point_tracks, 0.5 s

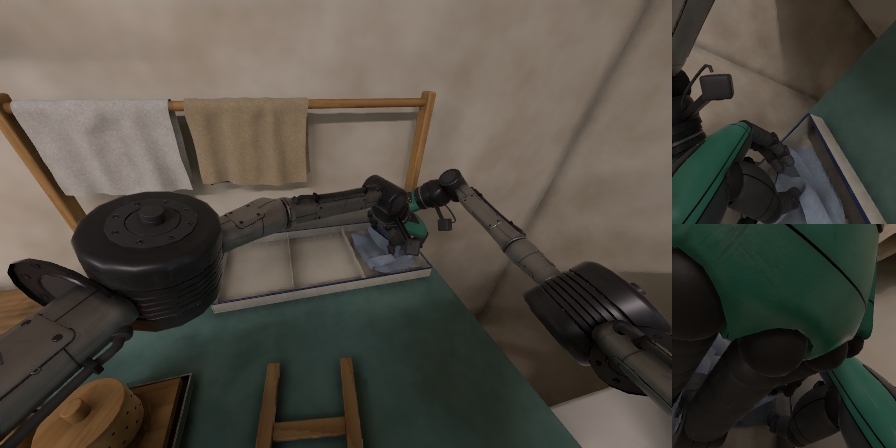R 135 5 699, -19 54 82, -97 -24 -6, 24, tips 15 27 125, 24 66 125, 7 67 125, -10 41 66, -21 39 60. L 158 65 598, -15 61 78, -95 13 -29, 24, tips 15 -28 124, 23 -66 125, 6 -66 125, -10 -40 66, -21 -40 59. Base. Head -6 26. Camera 423, 1 -84 -55
0: (397.7, 198.9, 0.601)
1: (388.5, 226.5, 0.700)
2: (373.9, 222.9, 0.697)
3: (0.015, 0.027, 0.125)
4: (0.024, 0.066, 0.125)
5: (0.007, 0.067, 0.125)
6: (-0.010, 0.041, 0.066)
7: (-0.021, 0.039, 0.060)
10: (418.7, 218.8, 0.505)
11: (390.7, 250.4, 0.592)
12: (406.0, 247.5, 0.604)
13: (0.015, -0.028, 0.124)
14: (0.023, -0.066, 0.125)
15: (0.006, -0.066, 0.125)
16: (-0.010, -0.040, 0.066)
17: (-0.021, -0.040, 0.059)
base: (0.000, 0.000, 0.000)
head: (-0.098, 0.449)

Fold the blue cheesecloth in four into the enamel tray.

0: (402.5, 186.4, 0.575)
1: (393.2, 216.9, 0.675)
2: (378.2, 212.9, 0.674)
4: (0.023, 0.066, 0.125)
7: (-0.021, 0.039, 0.059)
10: (413.2, 204.5, 0.478)
11: (386.8, 241.4, 0.563)
12: (402.8, 237.8, 0.576)
14: (0.024, -0.066, 0.126)
16: (-0.010, -0.040, 0.065)
17: (-0.021, -0.039, 0.059)
